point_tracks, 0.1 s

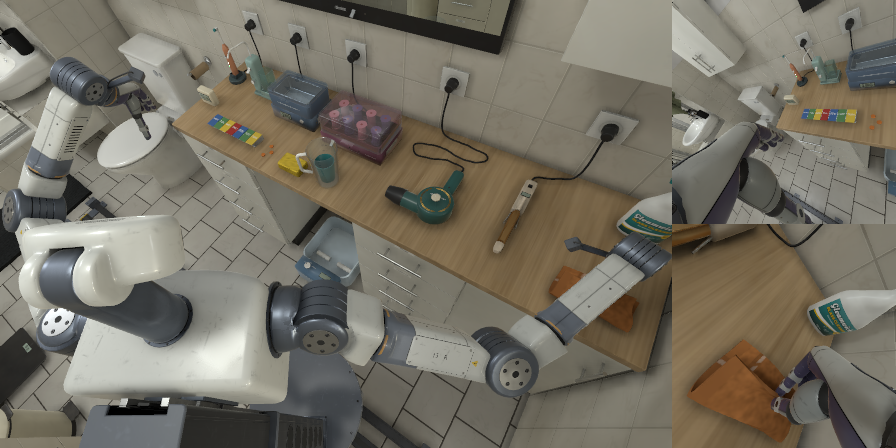R 644 150 817, 17 78 60, 61 -56 56, 0, tips 15 35 126, 16 52 126, 7 45 63, -10 43 56, -22 42 51. L -499 -277 909, 13 51 85, 21 82 -53, 96, tips 15 12 123, 21 -106 124, 4 -106 125, -13 -107 122, -28 -104 102. Base. Camera 1756, -13 -51 -85
0: (621.3, 248.8, 0.745)
1: (603.6, 288.6, 0.811)
2: (605.1, 283.0, 0.822)
3: (0.015, 0.035, 0.126)
4: (0.016, 0.052, 0.126)
5: (0.007, 0.045, 0.063)
6: (-0.010, 0.043, 0.056)
7: (-0.022, 0.042, 0.051)
10: (117.5, 79.8, 0.807)
11: (145.9, 133.8, 0.878)
12: (149.4, 104.9, 0.939)
13: (0.015, 0.012, 0.123)
14: (0.021, -0.106, 0.124)
15: (0.004, -0.106, 0.125)
16: (-0.013, -0.107, 0.122)
17: (-0.028, -0.104, 0.102)
base: (0.000, 0.000, 0.000)

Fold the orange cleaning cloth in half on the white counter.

0: (619.7, 244.7, 0.766)
1: (602.5, 285.2, 0.829)
2: (603.8, 279.9, 0.841)
3: (0.017, 0.053, 0.120)
4: (0.019, 0.038, 0.121)
6: (-0.011, 0.042, 0.056)
10: (117.4, 79.8, 0.807)
11: (145.9, 133.8, 0.878)
12: (149.4, 104.9, 0.939)
